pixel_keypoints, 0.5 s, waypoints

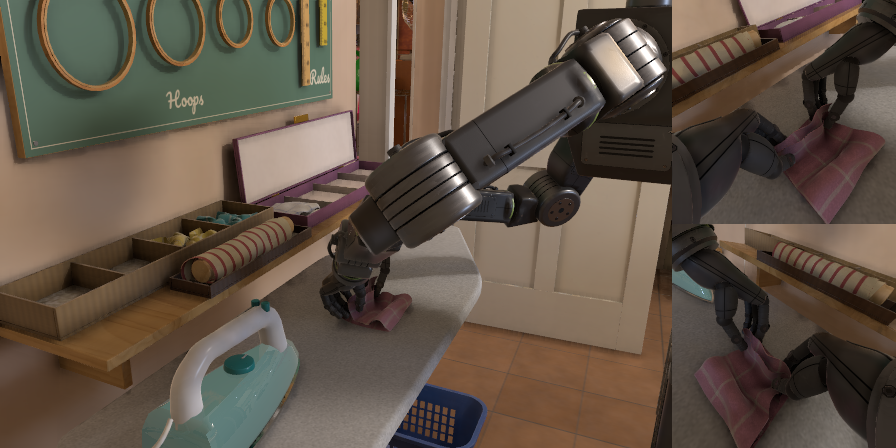R 70 129 1108, 1 99 -13, -100 2 9, 0, tips 14 33 104, 18 46 106, 3 42 104, -11 44 102, -24 46 93. L 37 148 1046, 34 80 50, 70 15 -70, 0, tips 13 -34 103, 17 -47 105, 3 -48 104, -11 -46 103, -24 -46 92. Base. Camera 1366, 0 -95 -30

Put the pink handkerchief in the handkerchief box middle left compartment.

R534506500546599499525599501t499490500i500510500m500513501r501511500l501511499 L497545499527626493511618506t499510502i500492501m500493501r500491499l500490500 B500500500
